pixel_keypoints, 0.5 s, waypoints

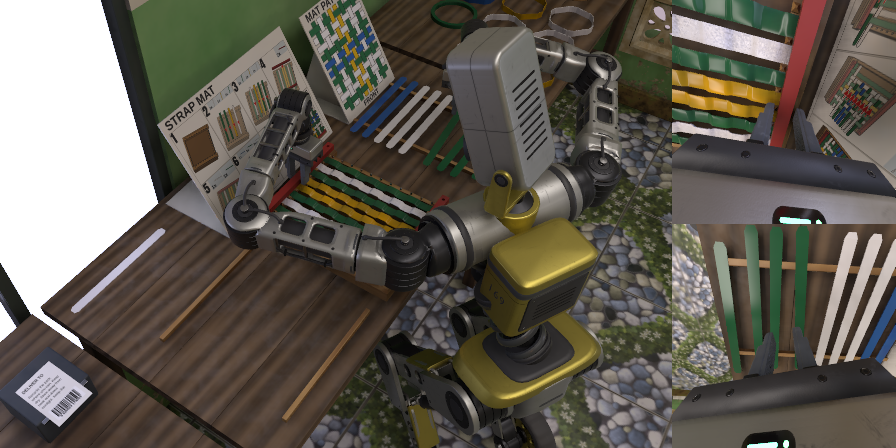R 308 -278 1700, 0 66 75, -95 -23 20, 25. L -87 -112 1605, 0 65 76, -83 -43 36, 28. Base. Camera 1206, 0 -65 -76

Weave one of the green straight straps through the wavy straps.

R631269500 L455358483449412484466424484
